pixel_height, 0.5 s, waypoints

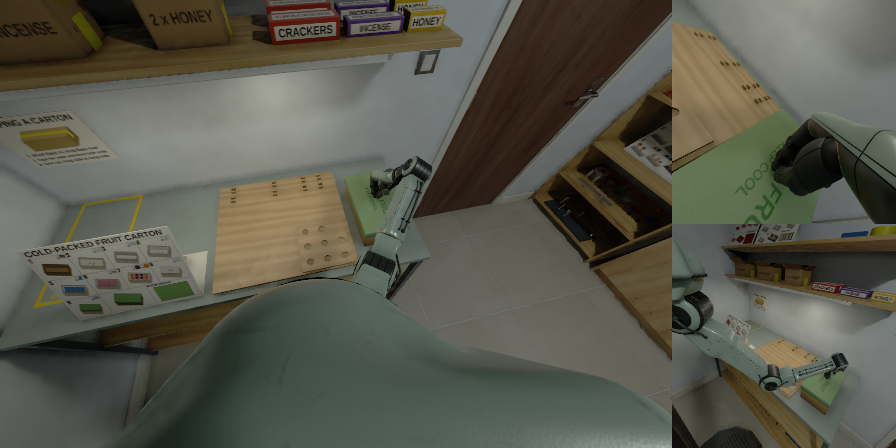R 174 722 610, 0 100 0, -48 0 88, 0, tips 20 50 148, 30 60 149, 9 58 148, -13 50 68. Base. Head -12 57. Camera 868, 0 84 54, 100 0 0

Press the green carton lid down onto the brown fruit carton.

R377191165500500500500t503522490i497490495m499492495r500501499 B500500500 E499500
